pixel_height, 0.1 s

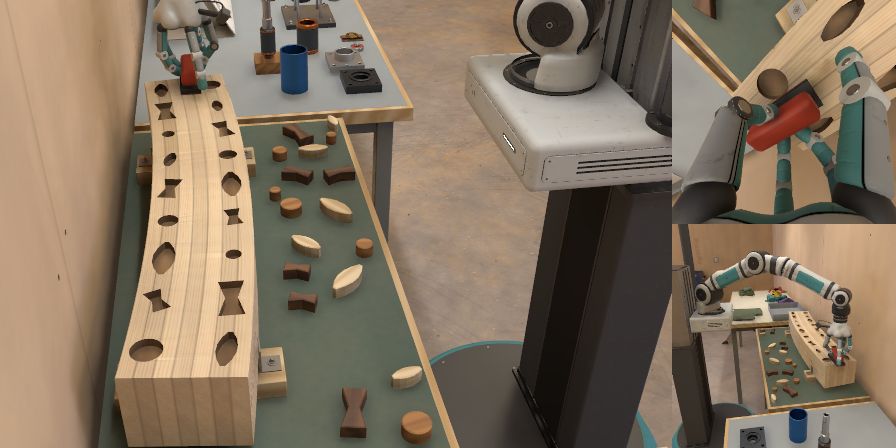R -293 642 1514, 0 100 0, -99 0 -15, 28, tips 0 -25 146, 89 -29 145, 12 17 146, -13 17 146, -95 -31 143. Base. Camera 826, 0 56 83, 100 0 0

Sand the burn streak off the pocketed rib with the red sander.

R186067179500500500485t500526485i500500500m494476486r501482492l495499496 B500500500
